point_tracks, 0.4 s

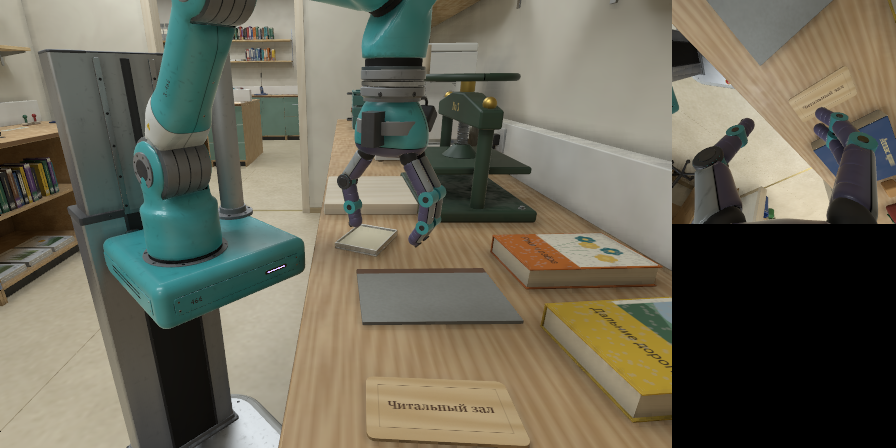R 53 -1 413, 0 93 36, 82 20 -54, 62, tips 0 -38 123, 10 38 123, -10 38 123. Camera 317, -1 -94 -35
0: (390.7, 103.9, 0.370)
1: (352.8, 214.4, 0.435)
2: (421.1, 229.9, 0.391)
3: (0.000, -0.038, 0.123)
4: (0.010, 0.038, 0.123)
5: (-0.010, 0.038, 0.123)

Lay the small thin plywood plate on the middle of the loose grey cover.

0: (442.2, 155.4, 0.335)
1: (405.8, 259.7, 0.417)
2: (462.9, 302.5, 0.337)
3: (0.000, -0.044, 0.122)
4: (0.010, 0.043, 0.123)
5: (-0.010, 0.043, 0.123)
